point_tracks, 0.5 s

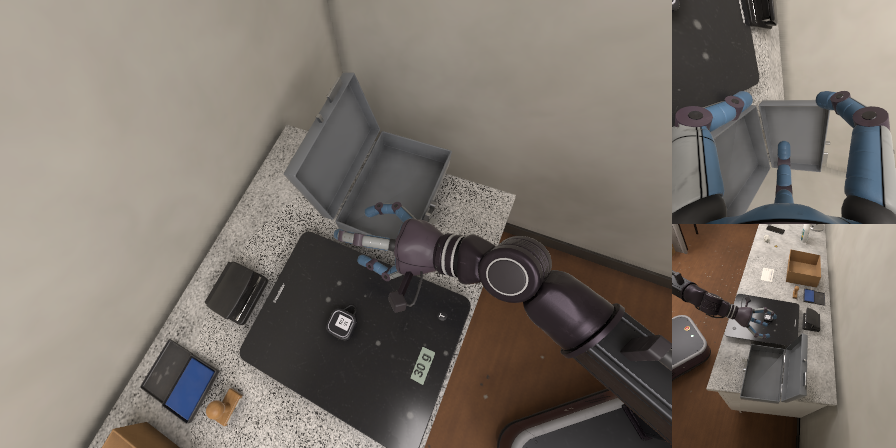R 41 21 593, -75 -14 65, -20 -89 -42, 81, tips 0 -48 147, 42 24 147, -42 24 147. Camera 726, -19 -38 -91
0: (422.7, 248.3, 0.515)
1: (363.9, 259.9, 0.614)
2: (354.0, 208.7, 0.572)
3: (0.000, -0.048, 0.147)
4: (0.042, 0.024, 0.147)
5: (-0.042, 0.024, 0.147)

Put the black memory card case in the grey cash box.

0: (397.1, 327.2, 0.499)
1: (342.9, 332.7, 0.596)
2: (343.0, 277.6, 0.586)
3: (0.000, -0.046, 0.146)
4: (0.041, 0.023, 0.147)
5: (-0.041, 0.023, 0.147)
